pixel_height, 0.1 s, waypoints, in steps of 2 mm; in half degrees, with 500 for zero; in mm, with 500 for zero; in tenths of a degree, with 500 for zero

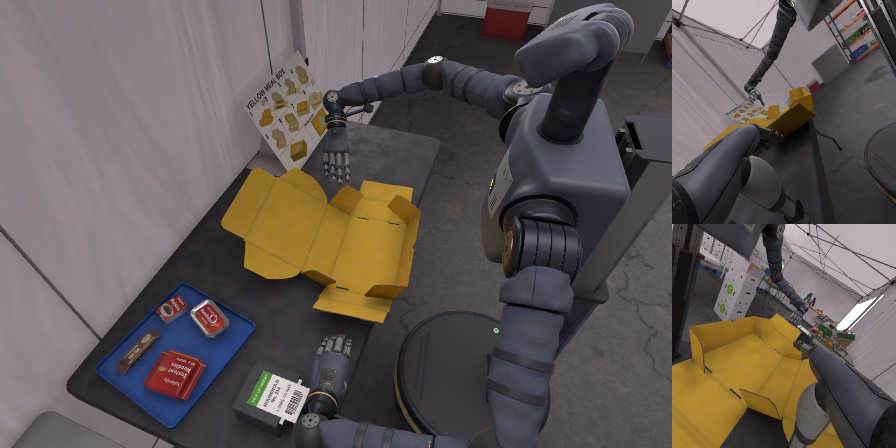R 5 856 999, 9 94 -32, -4 -31 -95, 96, tips -14 -26 110, 27 140 102, 4 149 106, -12 144 98, -33 115 94. L -12 936 418, 10 88 46, -18 47 -86, 96, tips 15 12 123, 21 -106 124, 4 -107 125, -13 -107 122, -28 -104 102. Base. Camera 1759, -2 73 68, 100 3 0

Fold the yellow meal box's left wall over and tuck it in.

R346172451500500499500t500501500i500501499r500500501l500500500 L340366411500501500500t500499500i500500500m500500500r500500500l500499499
